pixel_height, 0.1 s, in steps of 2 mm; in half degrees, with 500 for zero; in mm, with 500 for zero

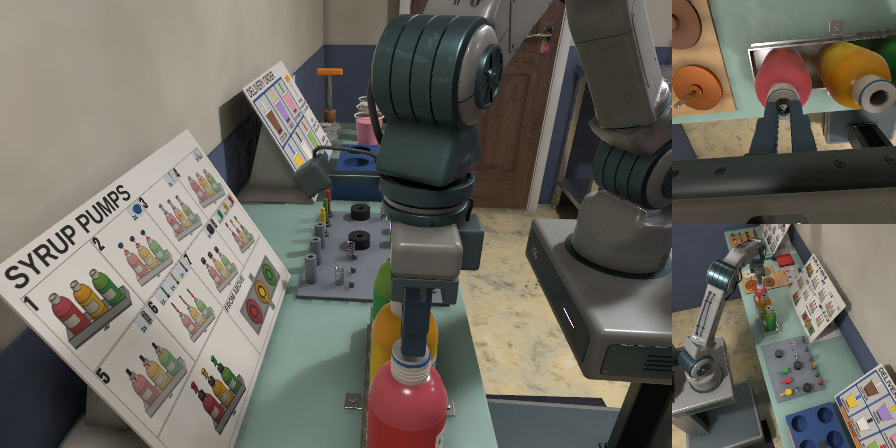R 67 277 334, 0 100 0, 10 0 99, 11. Camera 1265, 0 45 89, 100 0 0

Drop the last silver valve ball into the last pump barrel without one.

R412337492500500500515
